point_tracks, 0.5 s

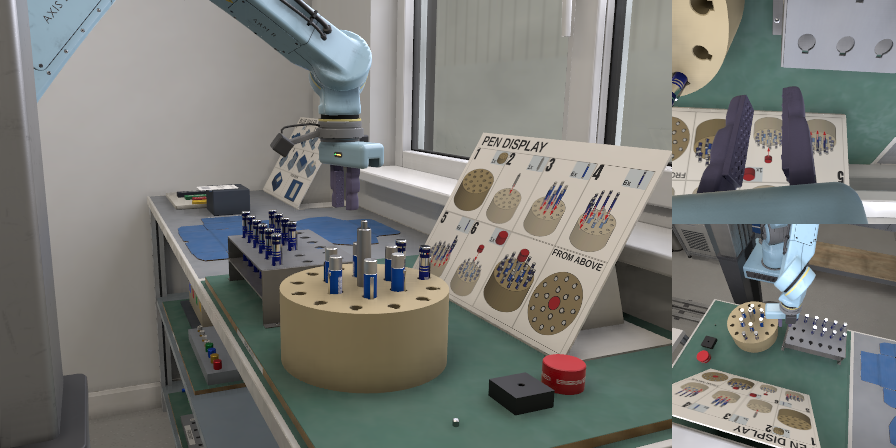R 6 -37 956, 1 98 20, -60 -16 78, 23. Camera 350, 0 -98 -20
0: (338.8, 117.0, 0.932)
1: (348.1, 200.0, 0.939)
2: (330.8, 196.4, 0.973)

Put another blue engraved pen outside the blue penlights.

0: (296.7, 116.2, 1.002)
1: (303.2, 193.7, 1.007)
2: (293.6, 190.1, 1.045)
